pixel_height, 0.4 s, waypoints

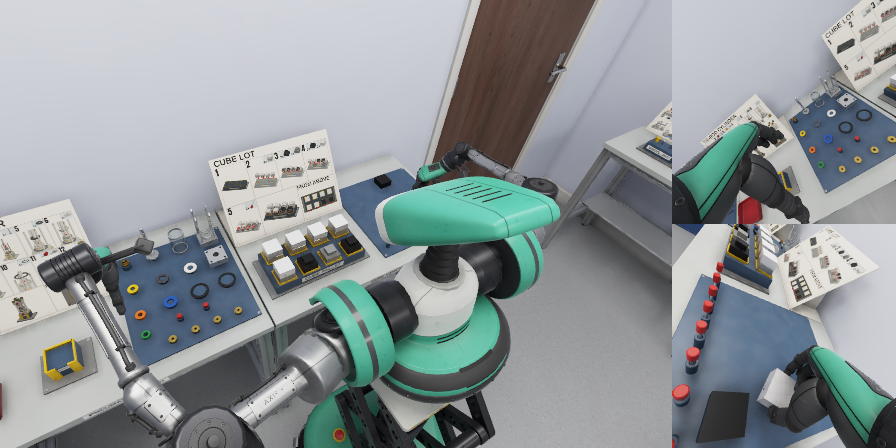R 390 965 1095, 0 100 0, -100 0 2, 28, tips 15 17 124, 15 76 125, 7 43 67, -10 40 60, -21 40 54. L -408 684 449, 0 100 -1, 50 -1 -86, 96, tips 15 12 123, 21 -106 124, 4 -106 125, -13 -107 122, -28 -104 102. Base. Camera 1017, 4 72 69, 100 -6 0

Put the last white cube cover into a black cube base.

R407198078500488500485t502522496i503478495m500500497r500501497l500501498 L114286332501499500500 B500501500
